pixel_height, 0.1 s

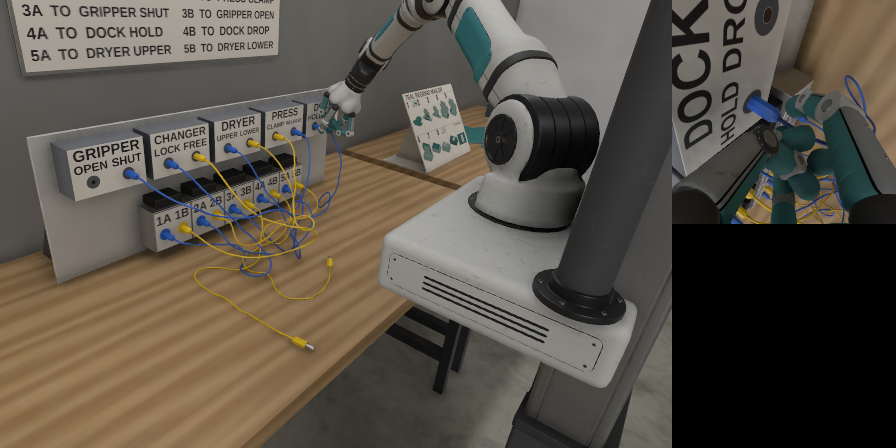R 0 364 1336, -45 86 23, 18 34 -92, 32, tips 0 29 98, 15 -5 147, 16 22 108, -10 12 146, 15 5 119. Base. Camera 593, 4 45 89, 100 -9 0

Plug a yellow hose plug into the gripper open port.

R326127230500500500499t500499502i500500500m500500500r500500500l501500498 B500500500
